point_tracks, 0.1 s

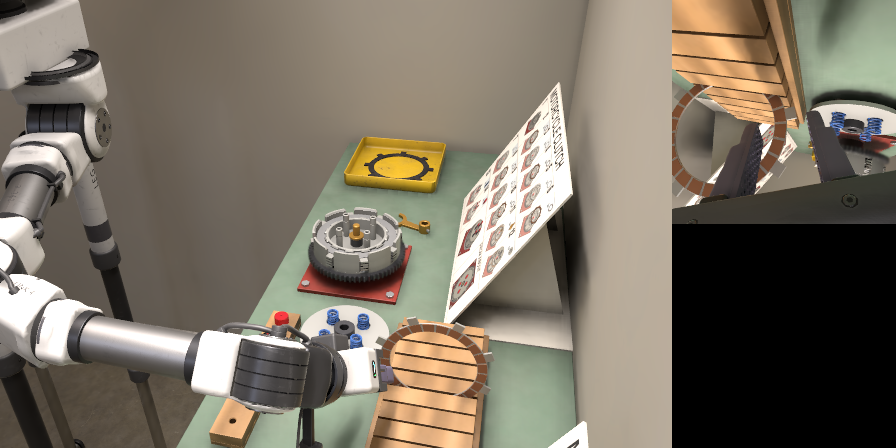R 40 192 822, 46 22 86, -88 22 42, 38. Base. Camera 685, -3 -85 -53
0: (321.2, 374.3, 0.718)
1: (388.2, 373.2, 0.809)
2: (346.4, 378.9, 0.834)
base: (0.000, 0.000, 0.000)

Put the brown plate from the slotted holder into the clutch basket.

0: (326.0, 373.8, 0.727)
1: (391.8, 373.0, 0.818)
2: (350.3, 378.6, 0.842)
